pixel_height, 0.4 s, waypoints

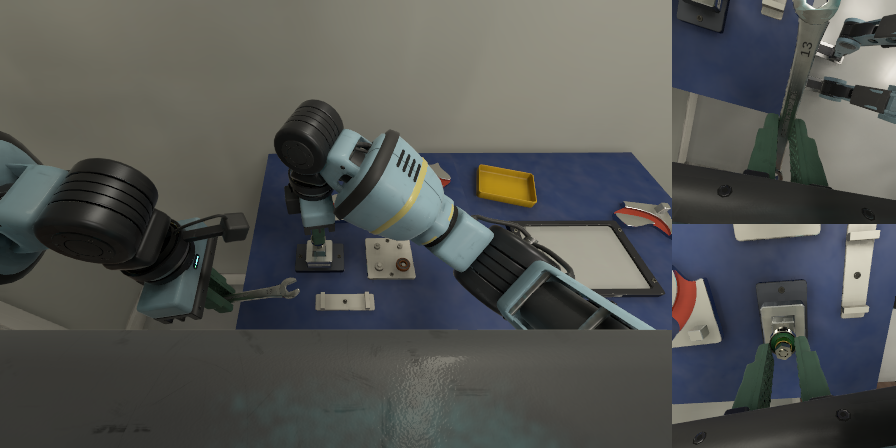R -33 449 309, 0 100 0, 16 0 -99, 22. L -160 409 164, 21 98 1, 7 0 -100, 12. Base. Head 0 54. Camera 552, 0 81 59, 100 0 0

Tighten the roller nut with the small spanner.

R317230102500477500500 L223298143500500500488 E500500
